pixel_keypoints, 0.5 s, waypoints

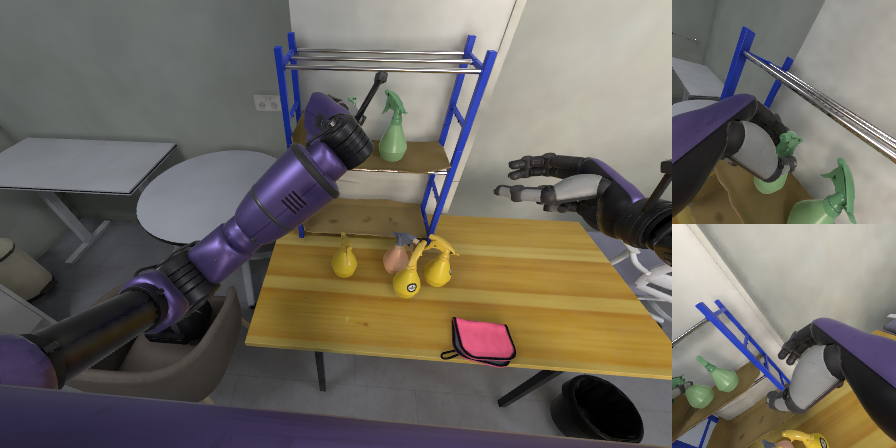R 445 -111 704, -71 -14 69, 64 -54 55, 85, tips 26 26 218, 41 138 220, 11 138 219, -17 70 115, -38 69 104. L 45 -334 856, 47 -26 84, 83 46 -32, 23, tips 26 -54 216, 41 -102 219, 11 -106 219, -18 -75 98, -39 -73 89. Camera 1596, 0 -71 -70

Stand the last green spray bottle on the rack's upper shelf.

R736435500669446503681420497m500500500r500500500l501500500 L495336507518342509510337503t503482495i498510496m500507497r499500500l501501500
